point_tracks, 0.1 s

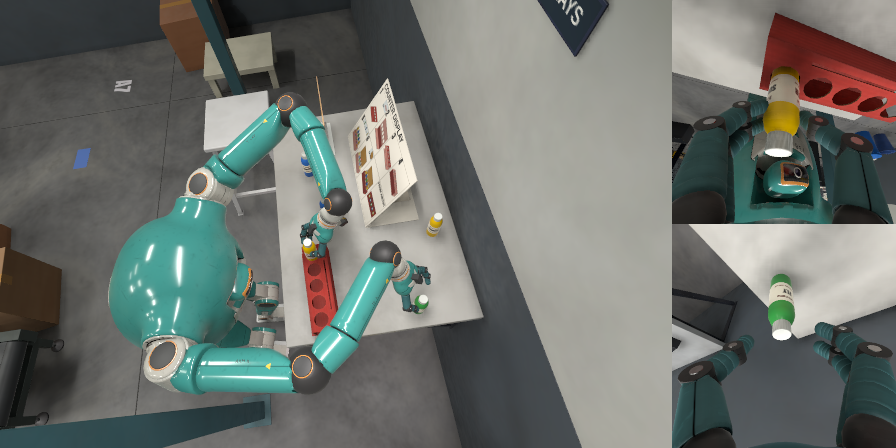R 234 197 959, 51 52 69, 36 -85 38, 67, tips 0 -43 146, 12 42 147, -12 42 147. L -80 71 1061, -37 54 76, 40 82 -40, 30, tips 0 23 145, 12 -24 146, -12 -25 146. Base. Camera 1928, -8 -43 -90
0: (402.5, 275.2, 0.877)
1: (414.1, 307.7, 0.943)
2: (422.5, 278.9, 0.976)
3: (0.000, -0.043, 0.146)
4: (0.012, 0.042, 0.147)
5: (-0.012, 0.042, 0.147)
10: (322.4, 225.1, 0.970)
11: (312.4, 252.8, 1.051)
12: (306.3, 239.1, 1.071)
13: (0.000, 0.023, 0.145)
14: (0.012, -0.024, 0.146)
15: (-0.012, -0.025, 0.146)
base: (0.000, 0.000, 0.000)

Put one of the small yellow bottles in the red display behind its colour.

0: (403.0, 281.4, 0.910)
1: (414.4, 311.4, 0.976)
2: (422.0, 285.6, 1.007)
3: (0.000, -0.040, 0.146)
4: (0.012, 0.039, 0.147)
5: (-0.012, 0.039, 0.147)
10: (323.7, 230.0, 1.000)
11: (312.9, 254.6, 1.083)
12: (308.8, 245.1, 1.097)
13: (0.000, 0.002, 0.136)
14: (0.012, -0.008, 0.141)
15: (-0.012, -0.007, 0.141)
